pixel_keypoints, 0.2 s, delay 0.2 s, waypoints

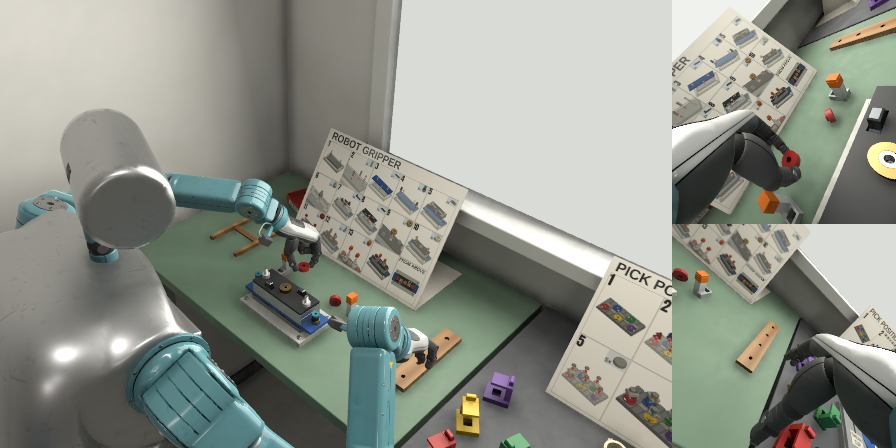R 121 275 1127, -3 82 57, 75 -36 56, 96, tips 15 -12 123, 21 106 124, 4 106 125. L -77 95 1462, -2 82 57, -93 19 -31, 11, tips 16 -29 124, 15 -66 125, 6 -44 66. Base. Camera 970, 3 -82 -57

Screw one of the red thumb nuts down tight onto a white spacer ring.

R571652501543748500586701500 L436479449434547452443545450t500488497i501512497m500499497 B500500500
